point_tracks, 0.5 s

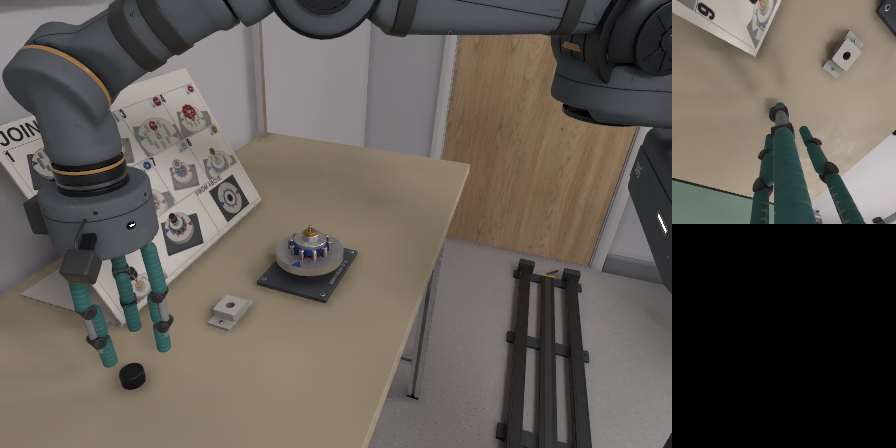R -236 134 553, -1 87 48, 59 -39 71, 52. Base. Camera 464, 2 -87 -50
0: (111.4, 250.2, 0.494)
1: (105.5, 354.5, 0.527)
2: (159.9, 320.3, 0.578)
base: (0.000, 0.000, 0.000)

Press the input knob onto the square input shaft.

0: (112.9, 259.9, 0.501)
1: (105.7, 361.9, 0.534)
2: (159.5, 327.7, 0.585)
